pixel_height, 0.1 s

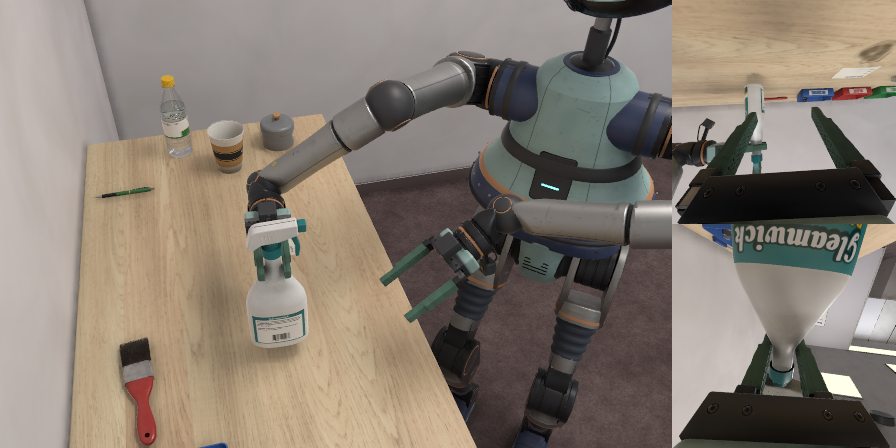R -101 749 757, 15 1 -99, 99 0 15, 31. L 109 814 762, -78 52 -34, 40 0 -92, 80. Camera 969, 0 65 76, 100 0 0

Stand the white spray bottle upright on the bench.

R256250220499516500469 L403293158500500499500
